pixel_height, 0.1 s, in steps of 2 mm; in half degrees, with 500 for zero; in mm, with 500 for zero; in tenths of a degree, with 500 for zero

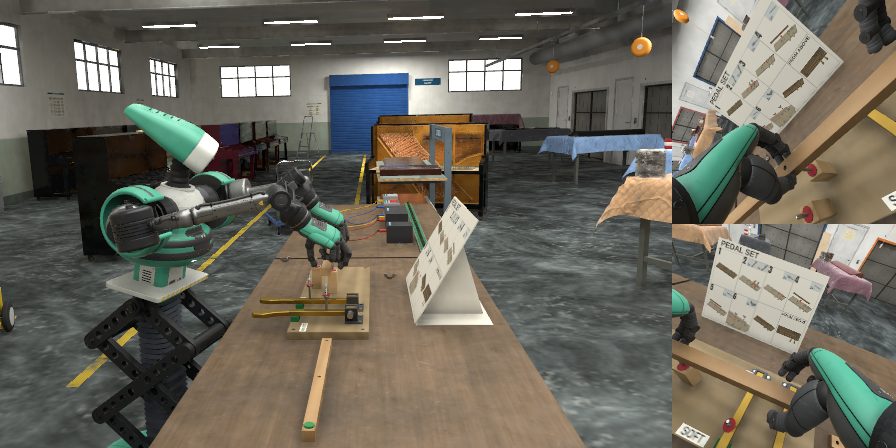R -30 367 1466, 2 93 36, 100 0 -5, 50, tips 15 14 124, 24 79 126, 6 79 125, -10 40 66, -21 39 60. L -20 374 1671, 2 97 26, -100 0 6, 16, tips 16 -31 124, 24 -62 125, 7 -62 125, -10 -43 56, -22 -42 51. Base. Camera 1376, 0 18 98, 100 2 0

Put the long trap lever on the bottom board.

R326264501500500500499t500500500i500500500m500500500r500500499l500500500 L331246501500500500485t503469486i497515494m499516493r500500500l501500500 B500500500
